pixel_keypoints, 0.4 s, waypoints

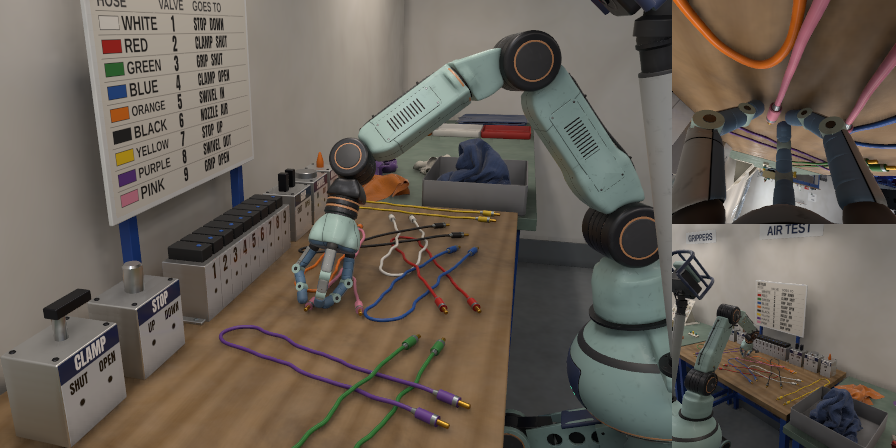R -28 131 1055, -23 96 -15, 84 12 -52, 20, tips 0 -34 147, 9 5 145, -8 5 147. Base. Camera 461, -1 -95 -30

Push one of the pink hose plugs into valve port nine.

R499511500473606501494613498t500502500i502500502m500500501
